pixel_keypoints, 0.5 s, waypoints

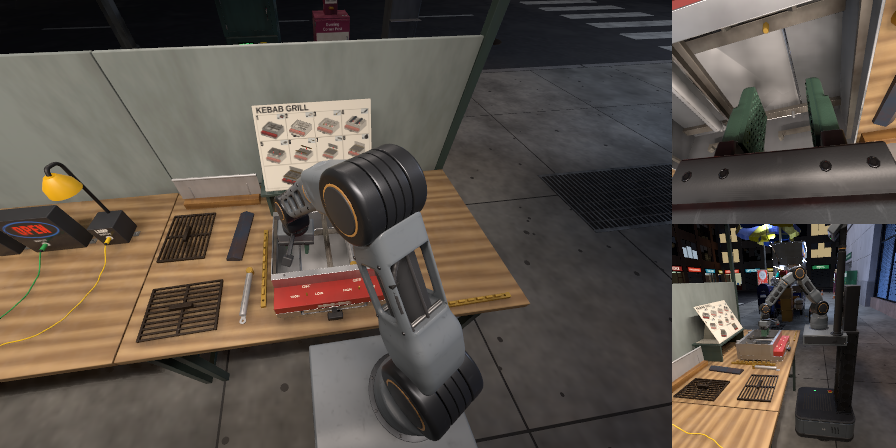R -113 69 750, -5 61 79, -100 3 -8, 38. Base. Head -8 50. Camera 802, 0 -64 -77

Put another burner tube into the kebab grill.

R403513483426550480403551482 B500500500
